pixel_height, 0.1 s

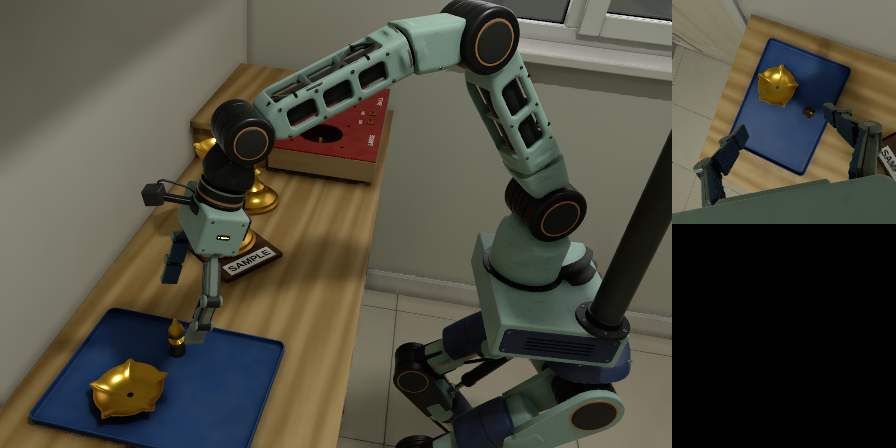R -174 588 617, -30 94 -15, -46 0 89, 123. Base. Camera 739, 5 57 82, 100 -9 0

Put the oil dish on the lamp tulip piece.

R157326127499492501500 B500500500
